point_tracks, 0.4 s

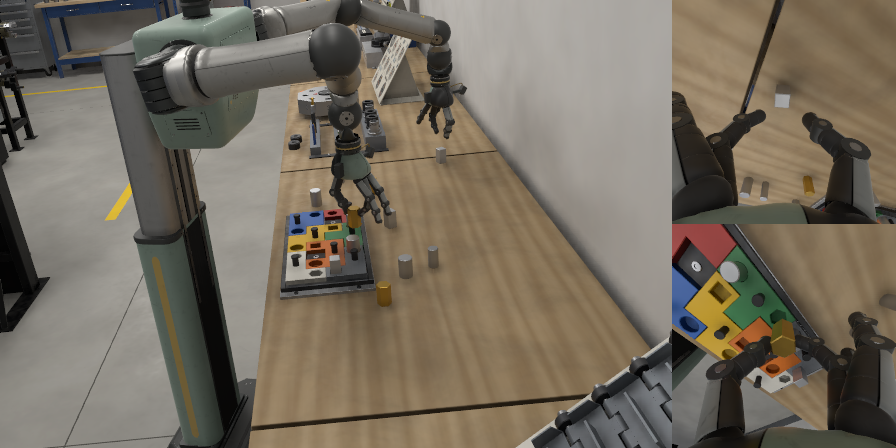R 43 -35 1606, 10 90 42, 85 15 -51, 20, tips 0 -21 144, 23 78 145, 0 17 146, -23 78 145. L 331 -292 2119, 9 90 42, 39 36 -85, 42, tips 0 31 145, 23 -103 129, 0 -29 146, -23 -103 129. Base. Camera 772, -9 -90 -42
0: (348.7, 160.8, 1.555)
1: (345.9, 207.0, 1.616)
2: (360.4, 209.3, 1.595)
3: (0.000, -0.021, 0.144)
4: (0.023, 0.078, 0.145)
5: (0.000, 0.017, 0.146)
6: (-0.023, 0.078, 0.145)
10: (439.4, 92.6, 2.068)
11: (445.5, 132.6, 2.092)
12: (435.2, 127.8, 2.145)
13: (0.000, 0.031, 0.145)
14: (0.023, -0.103, 0.129)
15: (0.000, -0.029, 0.146)
16: (-0.023, -0.103, 0.129)
base: (0.000, 0.000, 0.000)

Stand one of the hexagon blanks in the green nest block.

0: (346.8, 173.1, 1.570)
1: (346.6, 218.9, 1.627)
2: (356.0, 220.1, 1.616)
3: (0.000, 0.004, 0.133)
5: (0.000, -0.018, 0.126)
10: (439.5, 92.7, 2.068)
11: (445.6, 132.6, 2.092)
12: (435.3, 127.8, 2.145)
13: (0.000, 0.031, 0.144)
15: (0.000, -0.030, 0.146)
